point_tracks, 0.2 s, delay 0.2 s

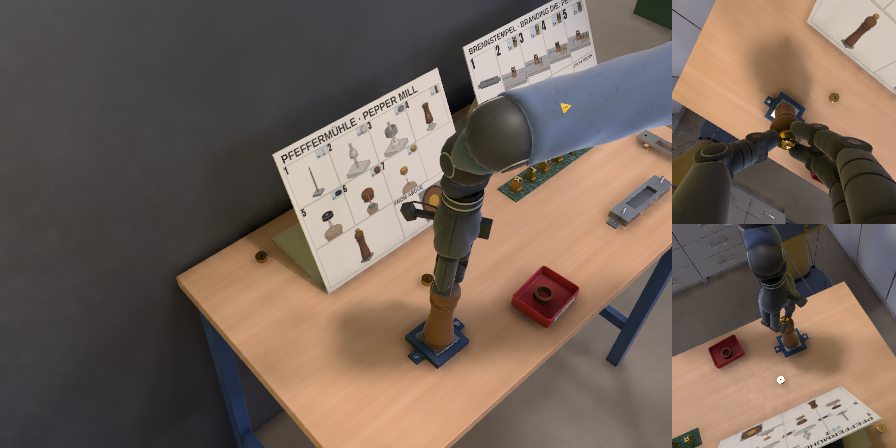R 182 91 1071, 1 69 73, 32 -69 65, 12, tips 0 -17 175, 15 17 176, -15 17 177. Base. Camera 1034, -1 -68 -73
0: (455.0, 228.9, 0.984)
1: (443.8, 285.9, 1.061)
2: (447.9, 271.4, 1.081)
3: (0.000, -0.017, 0.175)
4: (0.015, 0.017, 0.176)
5: (-0.015, 0.017, 0.177)
base: (0.000, 0.000, 0.000)

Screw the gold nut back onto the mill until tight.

0: (454.1, 228.6, 0.983)
1: (439.9, 280.4, 1.067)
2: (450.4, 276.2, 1.073)
3: (0.000, 0.007, 0.163)
4: (0.015, -0.002, 0.169)
5: (-0.015, -0.004, 0.168)
base: (0.000, 0.000, -0.001)
